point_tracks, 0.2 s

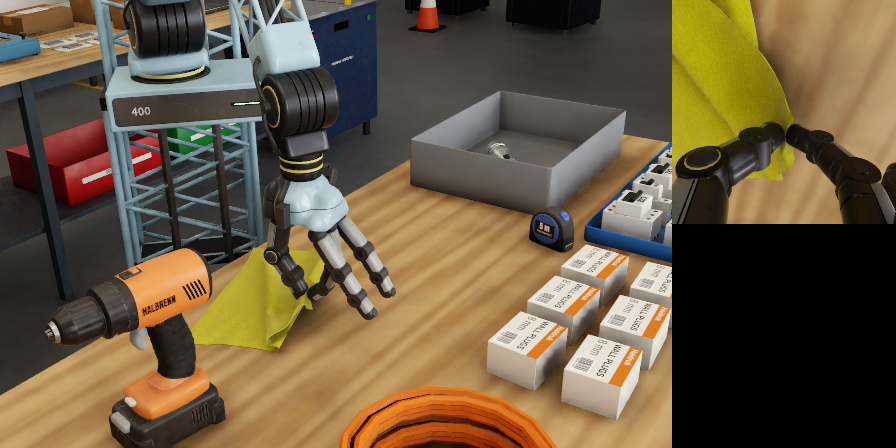R -42 89 1166, 2 90 43, 90 17 -41, 0, tips 0 -11 177, 30 114 166, 0 10 179, -30 111 168. Camera 641, -3 -90 -43
0: (302.7, 209.5, 1.114)
1: (300.0, 282.9, 1.170)
2: (312.1, 285.7, 1.162)
3: (0.000, -0.011, 0.177)
4: (0.030, 0.114, 0.166)
5: (0.000, 0.010, 0.179)
6: (-0.030, 0.111, 0.168)

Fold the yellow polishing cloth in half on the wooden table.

0: (302.2, 209.2, 1.113)
1: (299.5, 282.7, 1.169)
2: (311.6, 285.4, 1.161)
3: (0.000, 0.010, 0.166)
4: (0.030, 0.106, 0.171)
5: (0.000, -0.021, 0.161)
6: (-0.030, 0.109, 0.169)
